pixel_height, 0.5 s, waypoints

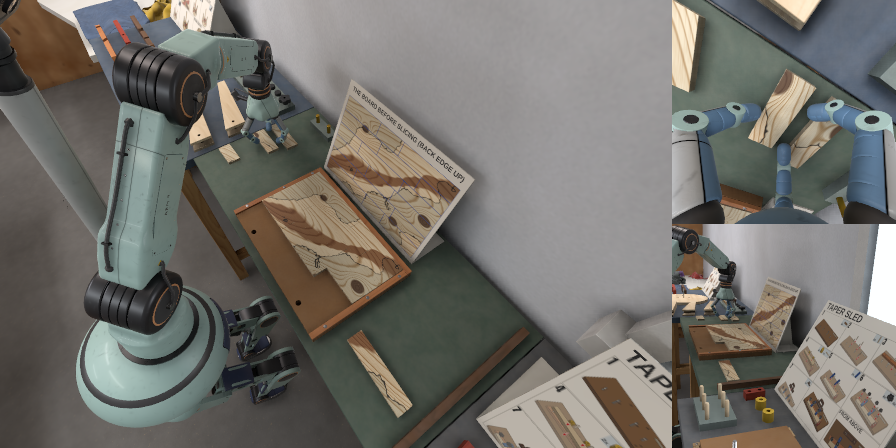R -212 675 755, -4 100 -2, 83 4 56, 57, tips 0 -37 139, 31 19 139, -32 19 139. Base. Camera 693, 0 84 54, 100 0 0

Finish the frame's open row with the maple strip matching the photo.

R267139006500500500501t500499500i500500500m500500500 B500500500
